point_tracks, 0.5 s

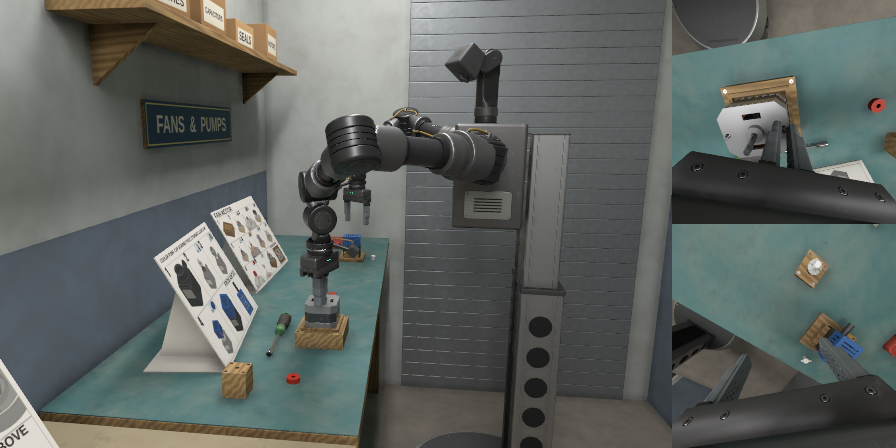R 79 -15 2014, 0 98 19, -64 -15 76, 94. L -39 190 1304, 0 98 19, -49 16 -86, 9. Base. Camera 1344, 0 -98 -19
0: (356.0, 187.8, 1.991)
1: (365.7, 221.2, 1.971)
2: (346.0, 216.9, 2.057)
10: (318.9, 252.5, 1.281)
11: (316.2, 301.3, 1.291)
12: (322.2, 297.9, 1.316)
base: (0.000, 0.000, 0.000)

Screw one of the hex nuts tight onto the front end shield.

0: (355.9, 187.8, 1.991)
1: (365.7, 221.2, 1.971)
2: (345.9, 216.9, 2.057)
10: (318.7, 252.1, 1.282)
11: (314.7, 299.1, 1.304)
12: (322.8, 299.2, 1.304)
